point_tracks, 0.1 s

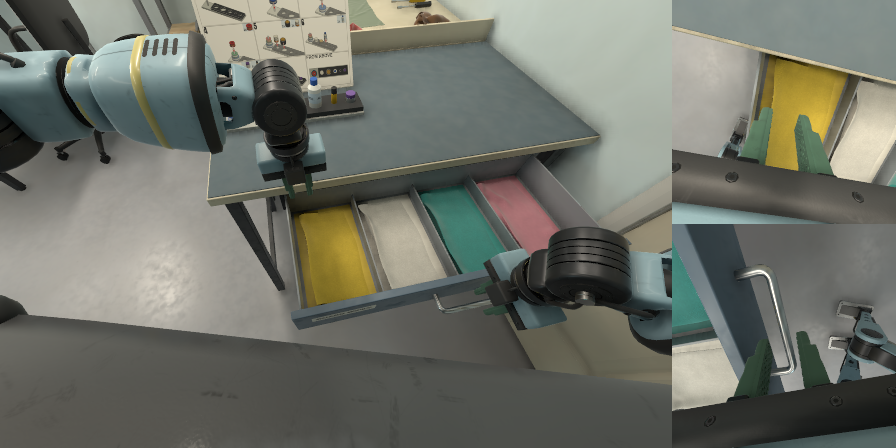R 288 146 474, -1 47 88, 21 87 -45, 27. L -74 -71 515, 2 46 89, 98 -20 8, 25. Base. Head 6 57. Camera 1243, 0 -54 -84
0: (530.8, 283.8, 0.368)
1: (480.2, 287.3, 0.485)
2: (492.3, 312.2, 0.463)
10: (288.7, 146.6, 0.408)
11: (310.0, 186.9, 0.517)
12: (288.5, 191.0, 0.513)
base: (0.000, 0.000, 0.000)
head: (0.099, 1.000)

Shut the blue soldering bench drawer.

0: (528.6, 284.9, 0.372)
1: (478.9, 288.1, 0.489)
2: (490.9, 312.8, 0.467)
10: (288.8, 146.6, 0.409)
11: (310.0, 187.0, 0.517)
12: (288.5, 191.0, 0.513)
head: (0.101, 0.998)
